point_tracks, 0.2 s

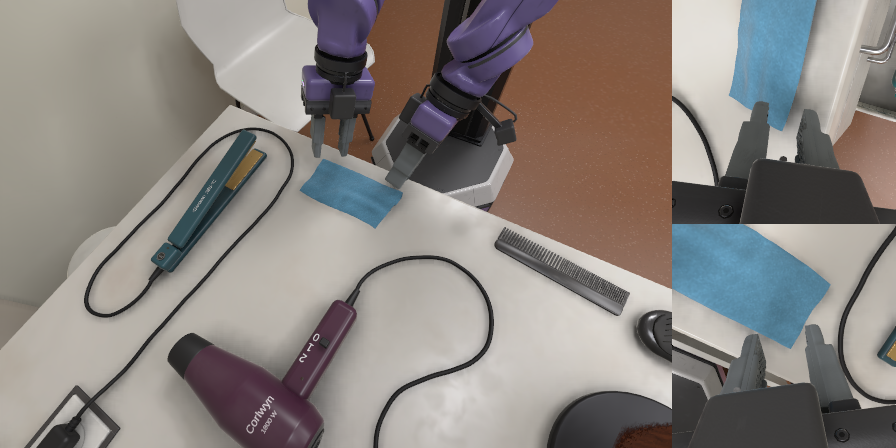R -10 -129 538, -11 64 76, -97 9 -22, 34. L 103 -80 521, -37 65 66, 48 -48 74, 25. Camera 1241, -12 -44 -89
0: (337.6, 73.4, 0.447)
1: (344.7, 144.8, 0.544)
2: (312.8, 146.0, 0.532)
10: (443.4, 106.6, 0.442)
11: (403.7, 167.9, 0.538)
12: (394.2, 178.2, 0.505)

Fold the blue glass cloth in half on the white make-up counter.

0: (339.9, 68.6, 0.460)
1: (344.2, 141.1, 0.553)
2: (314.4, 144.3, 0.534)
10: (436.8, 103.7, 0.461)
11: (403.3, 169.8, 0.549)
12: (393.9, 177.4, 0.514)
